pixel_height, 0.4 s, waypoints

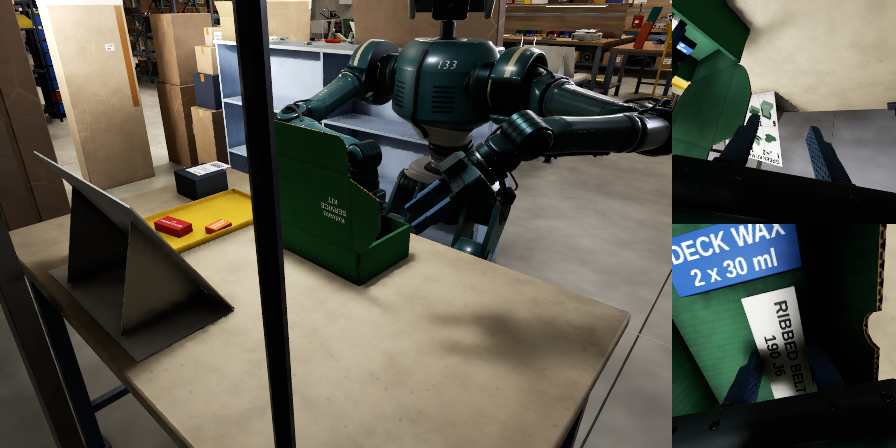R 57 501 942, 0 100 0, 69 0 73, 48. L 133 320 695, -76 64 0, 4 4 -100, 55. Base. Camera 527, 0 43 90, 100 1 0

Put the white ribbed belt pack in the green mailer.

R361242023500500500515 L416215207 B500500500
